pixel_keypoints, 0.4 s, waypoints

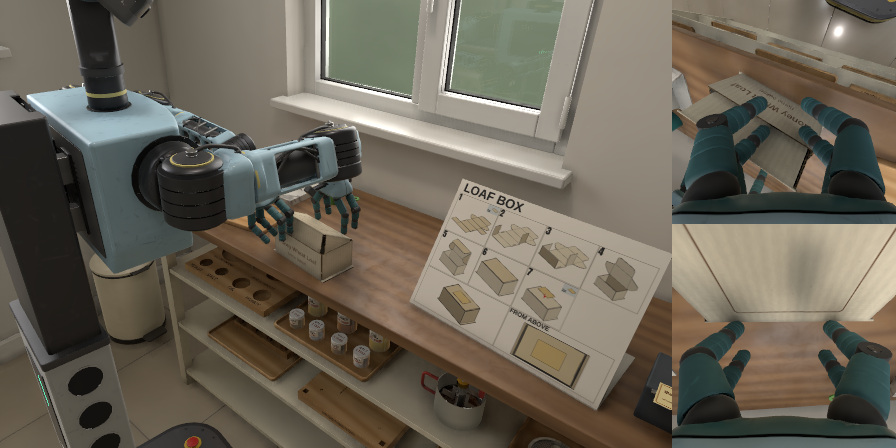R 0 -12 1314, 3 85 52, -68 -37 64, 81, tips 19 -49 131, 19 49 131, -19 49 131, -19 -48 132. L -143 23 1248, 38 86 34, -82 14 56, 34, tips 18 25 131, 19 -25 131, -19 -24 132, -19 25 131. Base. Camera 718, 2 -87 -48

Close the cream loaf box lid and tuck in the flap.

R498431501510502505488484498t501502500i500497501m500500500r500500500 L422410504436480498450475484i500500500m500500500r500499500 B500500500
